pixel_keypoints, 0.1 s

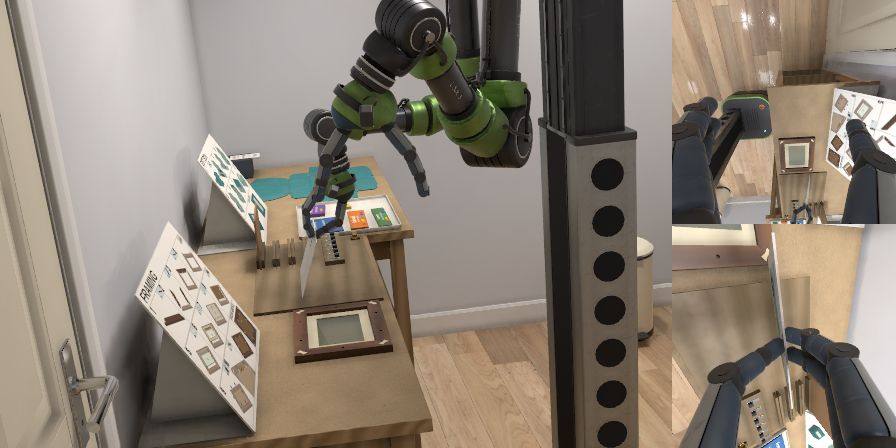R -46 15 1895, -37 90 24, -93 -34 -16, 0, tips 0 -7 145, 12 7 146, -12 7 146. L 49 -51 1210, 9 96 26, -99 6 10, 126, tips 0 75 145, 12 -74 147, -12 -74 147. Base. Camera 1502, -11 -95 -28

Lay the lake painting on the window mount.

R505446472487523472478519472t500509495i500491496m500491496 L527319500483450500585440500 B500500500
